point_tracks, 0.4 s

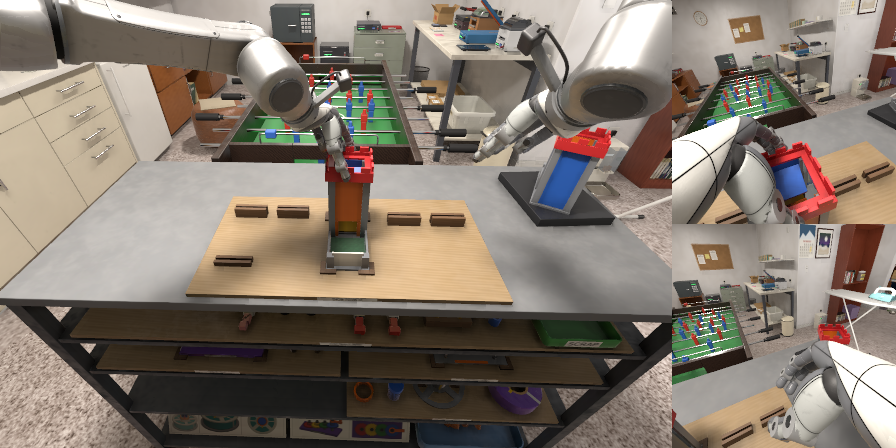R 251 -125 529, -43 39 81, 69 -44 58, 38, tips 14 24 134, 26 78 135, 7 78 135, -11 43 72. L 22 -125 631, 44 71 56, -2 63 -78, 84, tips 11 -1 134, 26 -102 136, 7 -102 135, -11 -46 60. Camera 485, 0 -78 -63
0: (560.1, 95.1, 0.432)
1: (479.8, 152.8, 0.512)
2: (494.4, 142.2, 0.546)
3: (0.014, 0.024, 0.134)
4: (0.026, 0.078, 0.135)
5: (0.007, 0.078, 0.135)
6: (-0.011, 0.043, 0.072)
10: (317.7, 103.5, 0.564)
11: (346.4, 172.6, 0.590)
12: (346.1, 147.5, 0.672)
13: (0.011, -0.001, 0.134)
14: (0.026, -0.102, 0.136)
15: (0.007, -0.102, 0.135)
16: (-0.011, -0.046, 0.060)

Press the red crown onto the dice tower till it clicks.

0: (560.1, 95.2, 0.432)
1: (479.8, 152.9, 0.512)
2: (494.5, 142.3, 0.546)
3: (0.015, 0.024, 0.134)
4: (0.025, 0.078, 0.135)
5: (0.007, 0.079, 0.135)
10: (317.7, 105.7, 0.567)
11: (346.2, 172.6, 0.598)
12: (345.9, 150.7, 0.669)
13: (0.010, -0.009, 0.135)
14: (0.026, -0.098, 0.136)
15: (0.007, -0.099, 0.136)
